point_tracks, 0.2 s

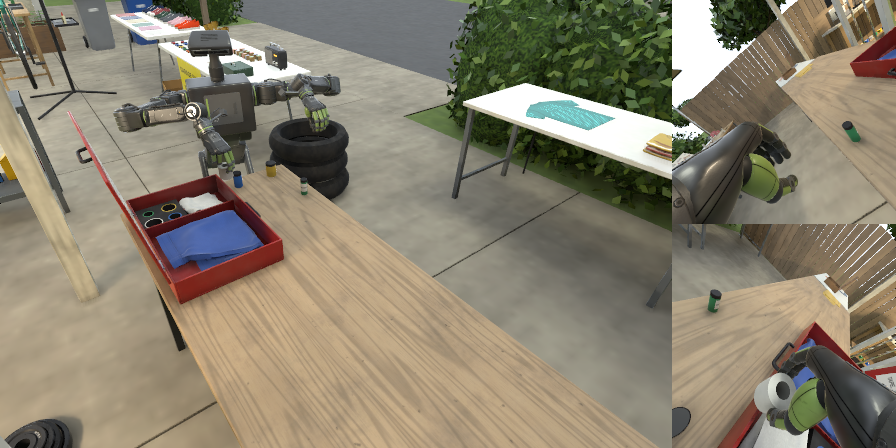R -424 -217 1563, 0 82 58, 74 39 -55, 45, tips 15 15 124, 24 75 125, 7 74 125, -10 42 56, -22 42 51. L -85 -407 1751, 17 94 31, -49 -19 85, 24, tips 15 -27 125, 21 -66 125, 4 -66 125, -12 -67 122, -28 -68 110. Base. Camera 890, 0 -81 -58
0: (218.7, 136.5, 1.494)
1: (218.9, 163.4, 1.581)
2: (228.9, 168.7, 1.545)
3: (0.015, 0.015, 0.124)
4: (0.024, 0.075, 0.125)
5: (0.007, 0.074, 0.125)
6: (-0.010, 0.042, 0.056)
7: (-0.022, 0.042, 0.051)
10: (309.7, 98.9, 1.714)
11: (312.7, 127.8, 1.769)
12: (317.4, 127.7, 1.732)
13: (0.015, -0.027, 0.125)
14: (0.021, -0.066, 0.125)
15: (0.004, -0.066, 0.125)
16: (-0.012, -0.067, 0.122)
17: (-0.028, -0.068, 0.110)
base: (0.000, 0.000, 0.000)

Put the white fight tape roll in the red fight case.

0: (208.1, 139.4, 1.471)
1: (210.2, 167.0, 1.554)
2: (217.3, 171.5, 1.525)
3: (0.016, 0.033, 0.121)
4: (0.023, 0.065, 0.123)
5: (0.006, 0.065, 0.123)
6: (-0.010, 0.042, 0.057)
7: (-0.021, 0.041, 0.052)
10: (309.7, 98.9, 1.714)
11: (312.8, 127.9, 1.770)
12: (317.5, 127.8, 1.732)
14: (0.021, -0.067, 0.125)
17: (-0.028, -0.069, 0.110)
